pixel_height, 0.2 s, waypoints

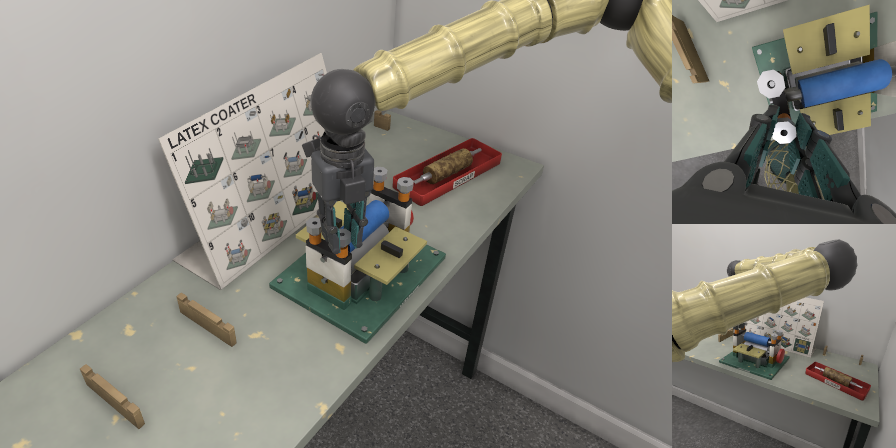R 9 615 728, 0 100 0, 93 0 38, 24. Base. Camera 792, 0 63 77, 100 0 0

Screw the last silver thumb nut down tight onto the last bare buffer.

R341232177500596500476 B500500500
